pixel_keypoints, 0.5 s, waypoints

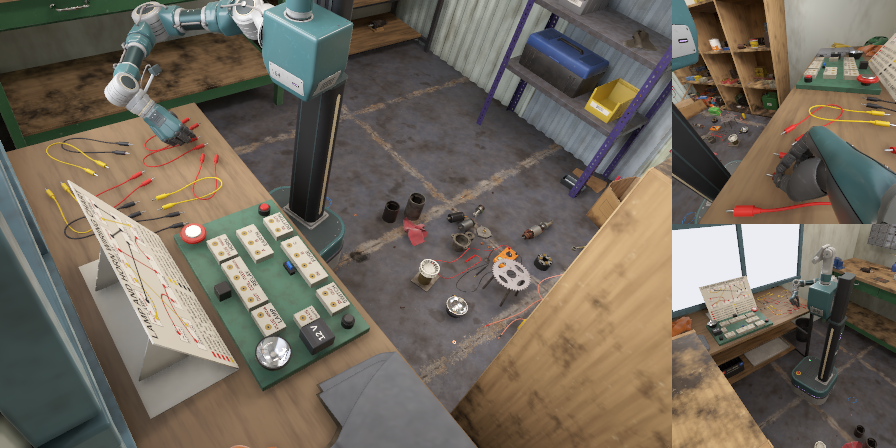R -435 -269 1489, 39 22 89, 63 65 -43, 0, tips 15 39 124, 16 53 126, 6 44 73, -10 40 65, -21 39 58. Base. Camera 1791, 14 -66 -74

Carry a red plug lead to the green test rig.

R332345499353362503359372503t500491500i498511500m500500501r500500502l500500501
